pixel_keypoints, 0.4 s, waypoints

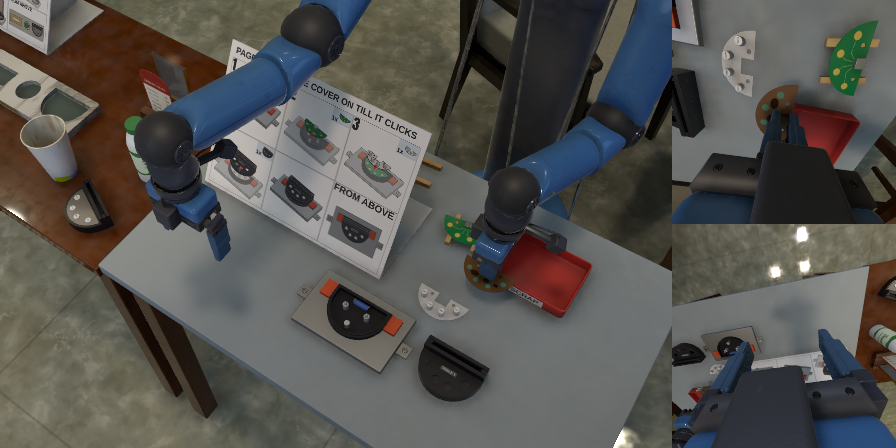R -217 16 1152, 3 56 83, -82 -45 34, 94. L 271 76 1302, 2 56 83, 57 -69 46, 12. Camera 1995, -3 -56 -83

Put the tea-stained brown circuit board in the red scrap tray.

R344445500 L711489510700539509694554511
